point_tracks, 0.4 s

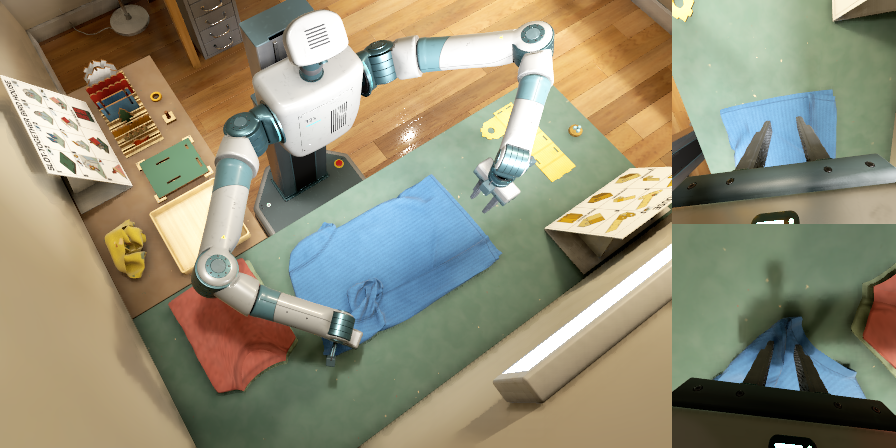R 5 351 1396, -1 35 94, -92 -37 12, 38. L 444 -68 1388, -1 36 93, 55 78 -29, 46. Base. Camera 1452, 1 -35 -94
0: (337.3, 332.1, 1.284)
1: (345.2, 340.7, 1.392)
2: (328.0, 333.2, 1.400)
10: (492.9, 183.8, 1.276)
11: (486.8, 209.2, 1.379)
12: (473.0, 192.8, 1.398)
base: (0.000, 0.000, 0.000)

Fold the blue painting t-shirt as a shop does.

0: (336.9, 332.0, 1.284)
1: (344.1, 340.2, 1.393)
2: (328.9, 333.7, 1.399)
10: (492.9, 183.7, 1.276)
11: (486.8, 209.1, 1.379)
12: (473.0, 192.7, 1.398)
